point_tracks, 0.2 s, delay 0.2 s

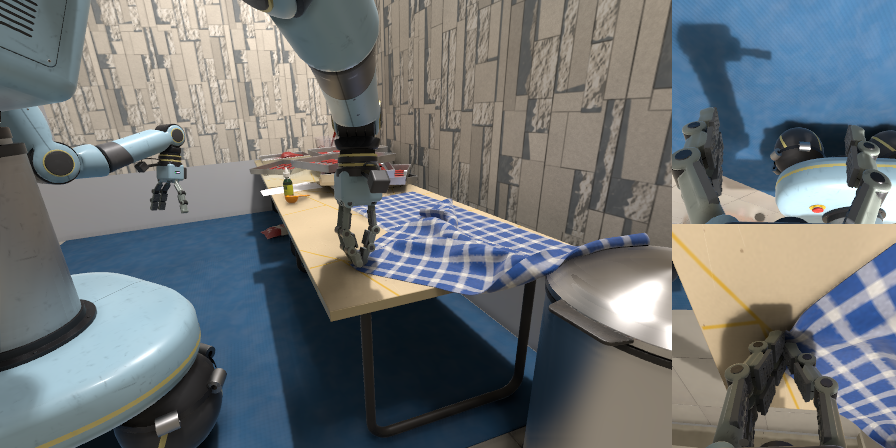R 38 58 562, 2 99 16, 96 -7 28, 0. L -511 -38 1043, -4 99 12, 88 9 -47, 104. Camera 582, -7 -94 -32
0: (356.9, 185.8, 0.543)
1: (352.1, 258.7, 0.559)
2: (363.4, 257.5, 0.565)
10: (169.2, 171.5, 1.029)
11: (183.1, 212.3, 1.014)
12: (157.3, 209.3, 1.073)

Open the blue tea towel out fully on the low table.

0: (351.2, 174.8, 0.542)
1: (352.5, 249.2, 0.551)
2: (365.1, 247.1, 0.557)
10: (169.4, 171.6, 1.030)
11: (183.2, 212.3, 1.014)
12: (157.4, 209.3, 1.073)
